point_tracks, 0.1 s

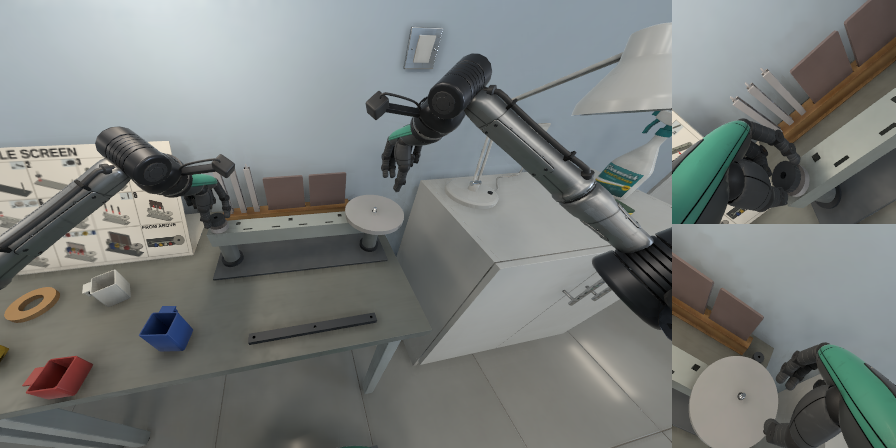R 127 -100 497, -3 75 66, -12 -66 74, 42, tips 15 18 124, 24 76 125, 6 76 125, -10 40 66, -21 39 60. L -270 -14 507, -3 75 66, 11 66 -74, 7, tips -2 -32 125, 31 -63 125, 7 -45 69, -10 -41 62, -22 -41 57. Base. Head -8 30. Camera 493, 3 -75 -66
0: (405.2, 120.9, 0.417)
1: (396.8, 185.3, 0.474)
2: (388.2, 170.8, 0.520)
3: (0.015, 0.018, 0.124)
4: (0.024, 0.076, 0.125)
5: (0.006, 0.076, 0.125)
6: (-0.010, 0.040, 0.066)
7: (-0.021, 0.039, 0.060)
10: (195.5, 168.7, 0.427)
11: (214.2, 220.8, 0.497)
12: (217.5, 213.1, 0.517)
13: (-0.002, -0.032, 0.125)
14: (0.031, -0.063, 0.125)
15: (0.007, -0.045, 0.069)
16: (-0.010, -0.041, 0.062)
17: (-0.022, -0.041, 0.057)
base: (0.000, 0.000, 0.000)
head: (-0.139, 0.524)

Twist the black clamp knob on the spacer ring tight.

0: (404.9, 120.8, 0.417)
1: (396.7, 185.2, 0.474)
2: (388.1, 170.8, 0.520)
5: (0.007, 0.076, 0.125)
10: (195.3, 168.6, 0.428)
11: (213.8, 221.0, 0.497)
12: (217.5, 212.4, 0.519)
13: (-0.004, -0.030, 0.124)
14: (0.033, -0.068, 0.125)
17: (-0.021, -0.041, 0.056)
